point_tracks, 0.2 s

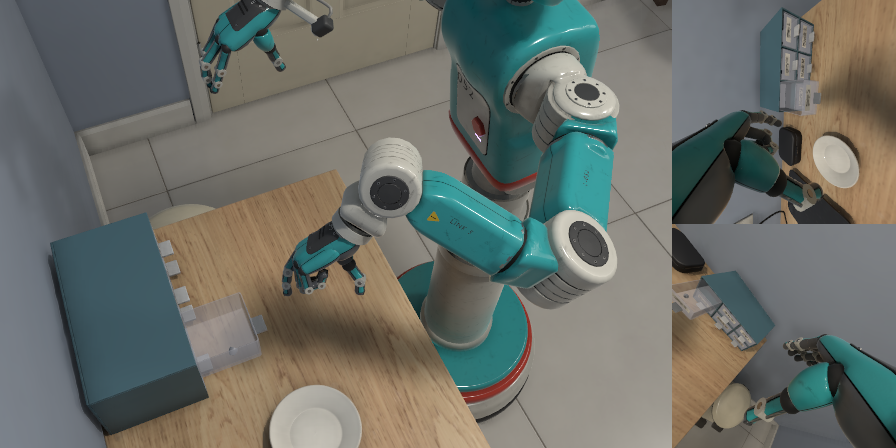R -98 -163 776, 0 57 82, -92 32 -23, 63, tips 10 -8 81, 14 69 82, 3 70 83, -8 70 80, -19 69 68. L -13 72 760, 9 83 55, 99 -4 -11, 47, tips 10 7 79, 10 -70 80, 4 -28 49, -7 -27 44, -14 -26 39. Camera 842, 0 -57 -82
0: (233.1, -19.1, 0.678)
1: (281.5, 63.6, 0.786)
2: (209.4, 84.7, 0.767)
3: (0.010, -0.008, 0.081)
4: (0.014, 0.069, 0.082)
5: (0.003, 0.070, 0.083)
6: (-0.008, 0.070, 0.080)
7: (-0.019, 0.069, 0.068)
10: (310.2, 194.4, 0.694)
11: (353.5, 288.9, 0.757)
12: (291.9, 290.5, 0.764)
13: (0.010, 0.007, 0.079)
14: (0.010, -0.070, 0.080)
15: (0.004, -0.028, 0.049)
16: (-0.007, -0.027, 0.044)
17: (-0.014, -0.026, 0.039)

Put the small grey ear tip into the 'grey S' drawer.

done
